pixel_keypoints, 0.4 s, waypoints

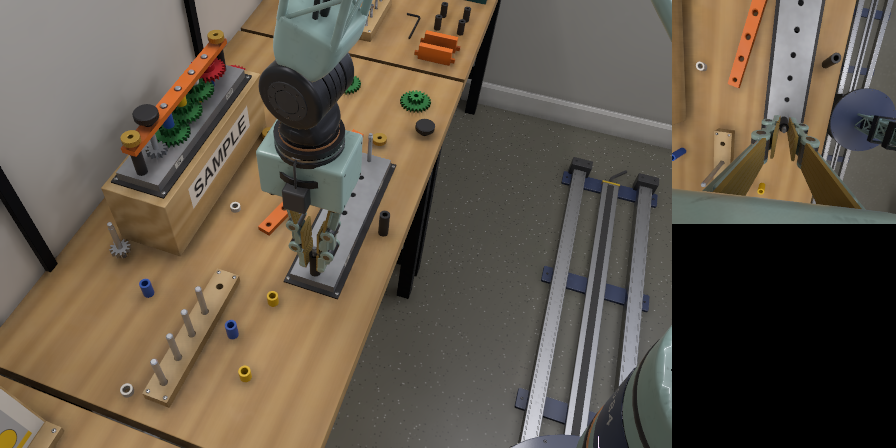R -33 46 994, 0 63 78, 94 28 -22, 16. Camera 878, 0 -62 -78

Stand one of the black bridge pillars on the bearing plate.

R477470502463536504494550501
